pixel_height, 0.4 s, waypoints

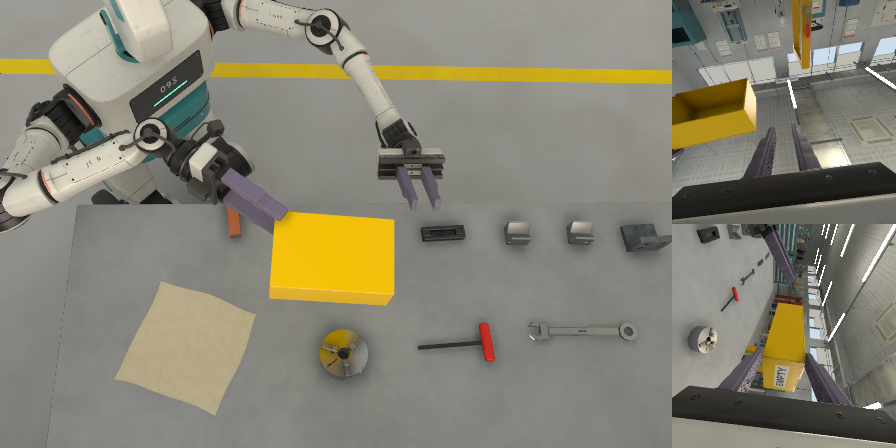R -18 977 412, 83 6 -55, 5 -100 -4, 75. L 245 997 466, 5 -54 -84, 100 0 6, 30. Camera 1306, 8 92 38, 100 -8 0

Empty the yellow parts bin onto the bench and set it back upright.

R296182379498494498490 L424201309
